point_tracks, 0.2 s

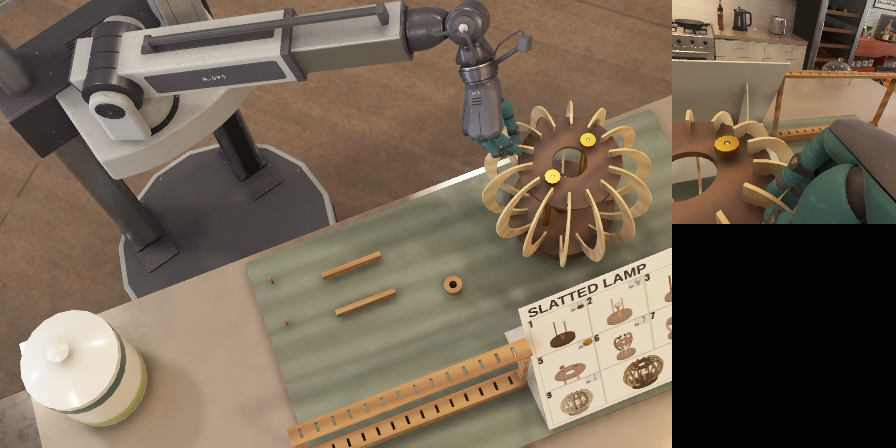R 308 -136 1704, 57 50 66, -32 87 -38, 2, tips 15 40 121, 24 57 122, 6 56 123, -8 29 64, -17 31 56. Base. Camera 2714, -14 -38 -91
0: (480.1, 104.5, 1.626)
1: (514.6, 139.1, 1.709)
2: (511.5, 149.7, 1.700)
3: (0.015, 0.040, 0.121)
4: (0.024, 0.057, 0.122)
5: (0.006, 0.056, 0.123)
6: (-0.008, 0.029, 0.064)
7: (-0.017, 0.031, 0.056)
base: (0.000, 0.000, 0.000)

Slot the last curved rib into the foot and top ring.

0: (480.2, 104.6, 1.626)
1: (514.8, 138.8, 1.709)
2: (511.5, 150.0, 1.700)
3: (0.015, 0.039, 0.120)
4: (0.024, 0.058, 0.122)
5: (0.006, 0.056, 0.122)
7: (-0.016, 0.031, 0.057)
